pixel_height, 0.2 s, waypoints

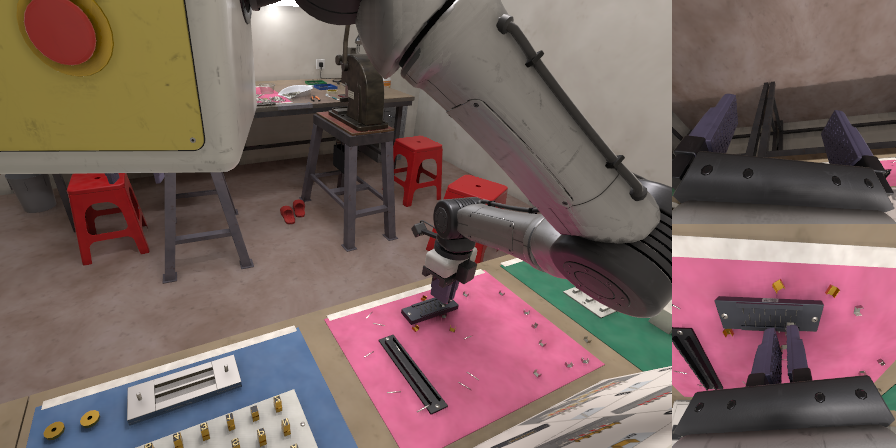R 235 499 590, 0 100 0, 79 0 61, 10. L -465 372 832, 0 100 0, 99 0 10, 94. Base. Camera 554, 2 51 86, 100 -3 0

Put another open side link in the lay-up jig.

R427292052500513500499 L135175182 B500500500
